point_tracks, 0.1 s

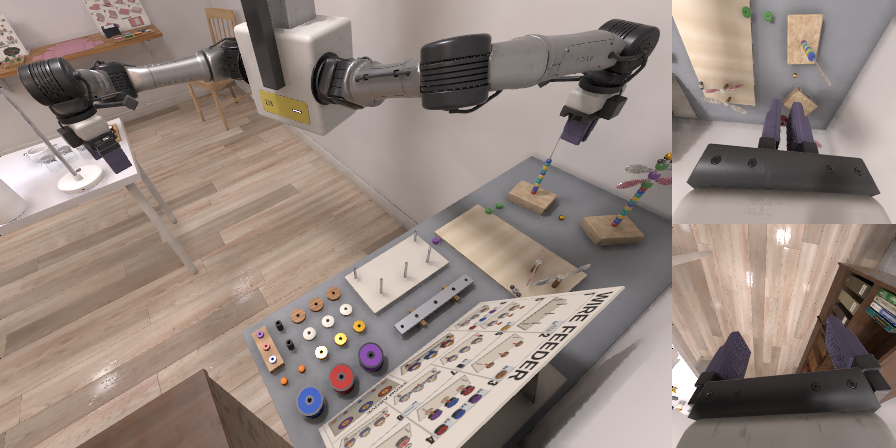R -519 -151 715, 10 68 72, 79 39 -48, 94. L 514 -192 668, 10 69 72, 86 -42 28, 12. Base. Camera 1450, -10 -68 -72
0: (72.3, 107.5, 0.628)
1: (98.9, 150.3, 0.742)
2: (120.7, 164.7, 0.687)
10: (603.3, 76.4, 0.581)
11: (579.1, 131.2, 0.672)
12: (569.6, 136.3, 0.663)
base: (0.000, 0.000, 0.000)

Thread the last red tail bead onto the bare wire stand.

0: (72.4, 107.5, 0.628)
1: (98.9, 150.2, 0.742)
2: (120.8, 164.7, 0.688)
10: (596.8, 59.8, 0.600)
11: (573.3, 115.4, 0.691)
12: (565.4, 119.9, 0.682)
